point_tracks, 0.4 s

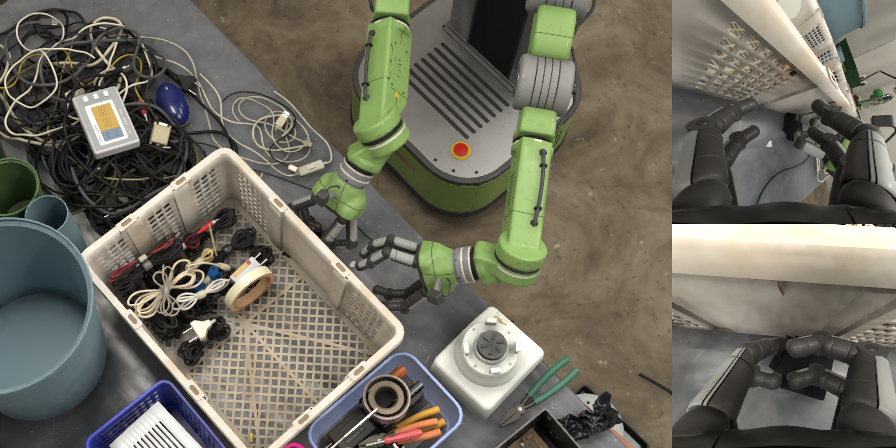R -48 40 1900, -49 78 39, -75 -61 25, 0, tips 0 0 147, 18 11 108, -18 11 108, -18 -11 108. L 61 91 1827, -93 15 34, -30 -83 -48, 60, tips 18 38 147, 18 -38 147, -18 -38 146, -18 38 146. Camera 1795, 1 -41 -91
0: (341.5, 192.0, 1.854)
1: (311.9, 249.3, 1.897)
2: (303.4, 242.3, 1.903)
3: (0.000, 0.000, 0.147)
4: (0.018, 0.011, 0.108)
5: (-0.018, 0.011, 0.108)
6: (-0.018, -0.011, 0.108)
10: (439.1, 267.5, 1.787)
11: (364.1, 257.9, 1.808)
12: (377.6, 295.6, 1.846)
13: (0.018, 0.038, 0.147)
14: (0.018, -0.038, 0.147)
15: (-0.018, -0.038, 0.146)
16: (-0.018, 0.038, 0.146)

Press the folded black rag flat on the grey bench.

0: (340.9, 196.6, 1.861)
1: (311.6, 253.7, 1.904)
2: (303.2, 246.8, 1.909)
10: (439.0, 267.3, 1.787)
11: (364.0, 257.6, 1.808)
12: (377.5, 295.3, 1.846)
16: (-0.018, 0.038, 0.147)
